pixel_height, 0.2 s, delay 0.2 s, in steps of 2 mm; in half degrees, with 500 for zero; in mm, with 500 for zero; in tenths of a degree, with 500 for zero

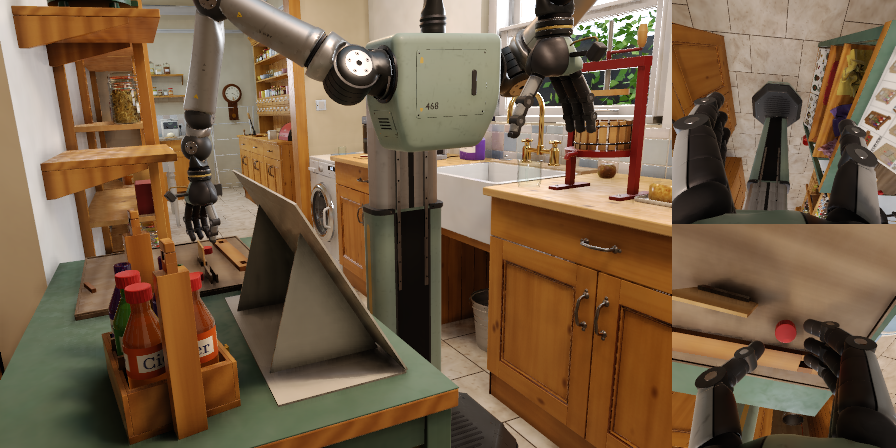R -361 317 1277, 0 100 -1, -68 1 73, 46, tips 0 -32 145, 23 30 147, 0 31 147, -23 31 147. L 373 52 887, 0 100 0, -93 0 -37, 126, tips 0 76 145, 23 -74 147, 0 -74 147, -23 -74 147. Base. Camera 1227, -1 23 97, 100 5 0

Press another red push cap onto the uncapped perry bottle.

R205234455500500500499t500500500i500500500m500499500r500500500 L548125588 B500500500
